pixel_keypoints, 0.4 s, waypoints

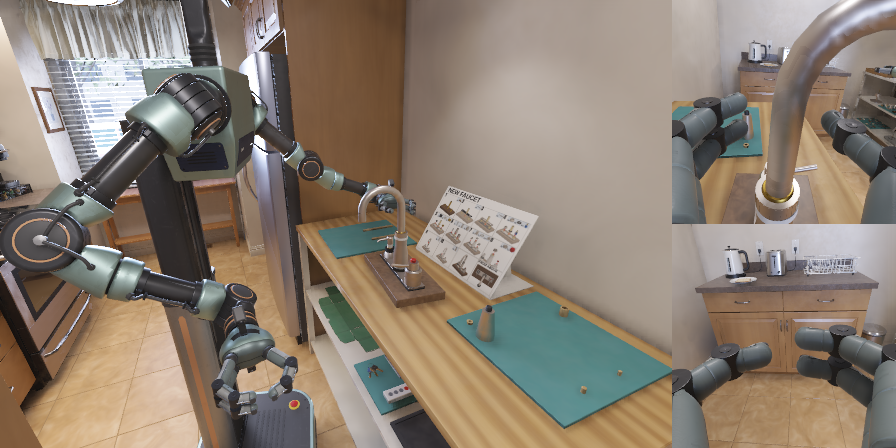R -101 253 457, 43 38 -82, -90 20 -39, 16, tips 0 -17 130, 12 16 130, -12 16 130. L 224 -49 1108, 18 31 -93, -98 8 -17, 58, tips 0 38 145, 12 -36 146, -12 -37 147. Base. Camera 1498, -5 -93 -37

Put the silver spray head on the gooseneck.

R410679500442756502413774498t500499501i500501500m500500500 L550462512550476511573472515t500501500i500499500m500499500 B500500500
